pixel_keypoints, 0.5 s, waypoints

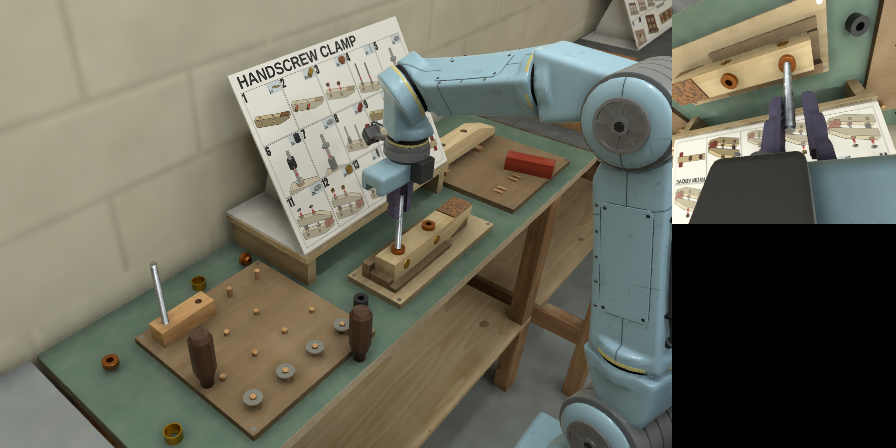R 105 -31 962, 0 83 56, -71 40 -58, 17. Base. Camera 665, 0 -82 -57

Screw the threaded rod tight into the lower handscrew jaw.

R569365503564457510562478497 B500500500
